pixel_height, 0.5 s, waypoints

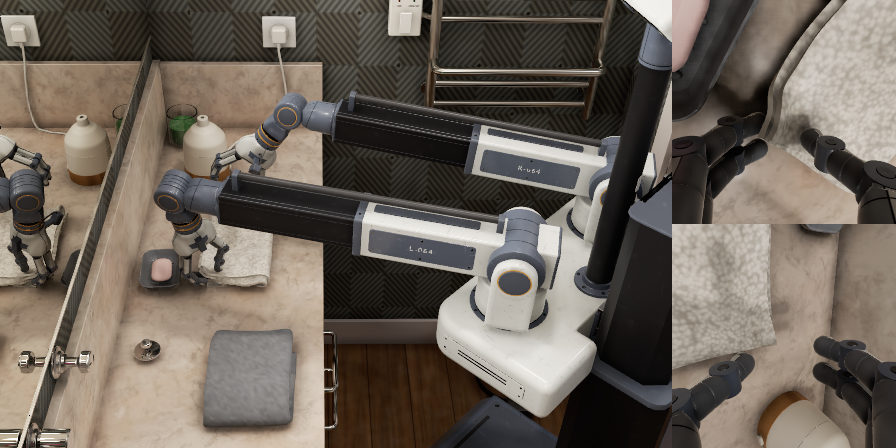R -228 1194 1606, -60 80 0, -80 -60 -5, 46, tips 0 -32 145, 12 31 147, -12 31 147. L -256 1271 1397, 19 97 13, 81 -23 54, 24, tips 0 21 145, 12 -20 146, -12 -20 146. Camera 1308, 1 63 78, 100 -1 0

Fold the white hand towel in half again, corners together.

R228183114500500500501t500500500i500500500m500500500 L207272035499542502500t500499500i500500500m500500500
